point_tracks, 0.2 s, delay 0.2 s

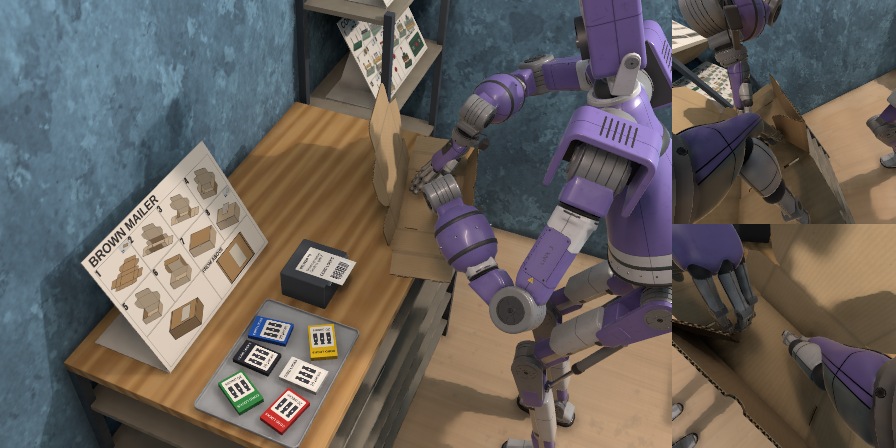R 306 -97 1895, 33 70 63, -95 23 23, 30, tips 55 104 74, 27 144 97, 4 153 102, -18 145 97. L 262 11 1764, 0 73 68, -20 66 -72, 96, tips 15 12 123, 21 -105 125, 4 -106 125, -13 -106 122. Base. Camera 2067, 0 -73 -68
0: (442.0, 150.2, 1.819)
1: (462.3, 183.2, 1.889)
2: (443.4, 187.9, 1.900)
3: (0.055, 0.104, 0.074)
4: (0.027, 0.144, 0.097)
5: (0.004, 0.153, 0.102)
6: (-0.018, 0.145, 0.097)
10: (448.8, 189.6, 1.682)
11: (441.0, 243.9, 1.722)
12: (445.5, 211.8, 1.806)
13: (0.015, 0.012, 0.123)
14: (0.021, -0.105, 0.125)
15: (0.004, -0.106, 0.125)
16: (-0.013, -0.106, 0.122)
base: (0.000, 0.000, 0.000)

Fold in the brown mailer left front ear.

0: (440.5, 155.4, 1.830)
1: (462.1, 187.1, 1.898)
2: (449.4, 191.4, 1.908)
4: (0.026, 0.144, 0.097)
5: (0.006, 0.129, 0.122)
6: (-0.018, 0.146, 0.097)
10: (450.1, 189.2, 1.685)
11: (442.4, 243.5, 1.725)
12: (446.8, 211.4, 1.808)
14: (0.022, -0.109, 0.123)
